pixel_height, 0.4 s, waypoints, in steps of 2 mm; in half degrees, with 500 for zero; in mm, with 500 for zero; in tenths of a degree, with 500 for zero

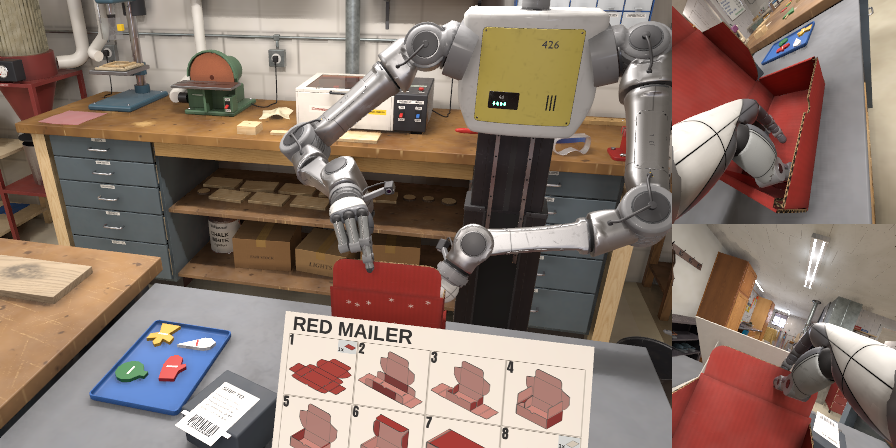R 53 475 824, 21 72 -66, -16 -64 -75, 0, tips 17 41 134, 18 58 134, 7 47 74, -11 44 66. L 158 710 929, -2 100 0, 90 2 44, 20, tips 15 -27 133, 16 -80 136, 7 -47 81, -11 -44 72. Base. Camera 1568, 0 43 90, 100 1 0

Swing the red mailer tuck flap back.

R367262547487500502500t503527488i505476489m500500495r500501495 L414341424500500498513t498509501i500494501m500500500r500500500 B500500500
